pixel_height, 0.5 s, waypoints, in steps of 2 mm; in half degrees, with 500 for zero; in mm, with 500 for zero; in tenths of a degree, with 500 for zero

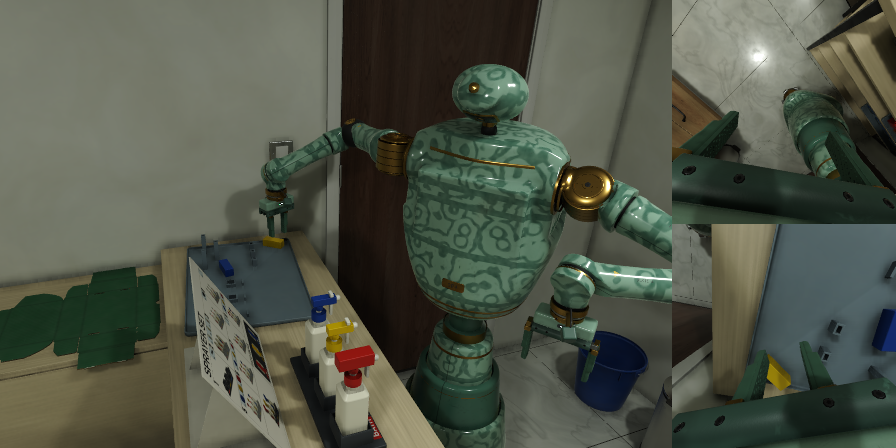R -184 739 1514, 1 100 -1, -72 0 -69, 40. L 468 702 827, 0 100 0, -82 0 58, 110. Base. Camera 1694, 1 42 91, 100 -1 0

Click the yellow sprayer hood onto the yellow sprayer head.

R272230459500449501500 L553362496 B500500500
